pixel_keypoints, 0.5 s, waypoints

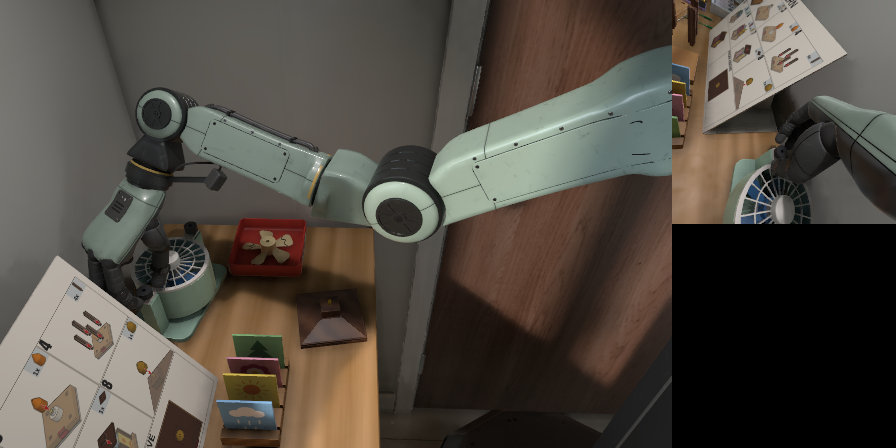R -290 96 750, 1 76 65, -64 51 -58, 27, tips 19 33 149, 31 79 150, 8 79 150, -13 48 80. Base. Camera 1426, 0 -76 -65

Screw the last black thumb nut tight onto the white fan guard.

R286504502319583497298603506t500506500i500494500m500495500r500500500 B500500500
